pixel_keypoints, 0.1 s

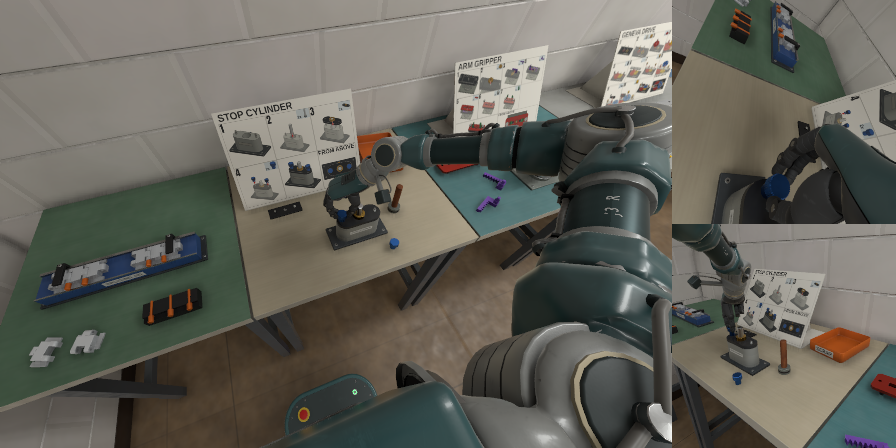R 17 -30 694, 1 58 82, -100 -6 6, 18, tips 15 30 124, 24 64 125, 6 63 125, -10 43 56, -22 42 51. Base. Head -20 55. Camera 672, 0 -57 -82

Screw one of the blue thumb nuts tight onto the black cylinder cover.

R506435501509484499501480503t502517495i499493498m500492497r500500500l500499501 B500500500
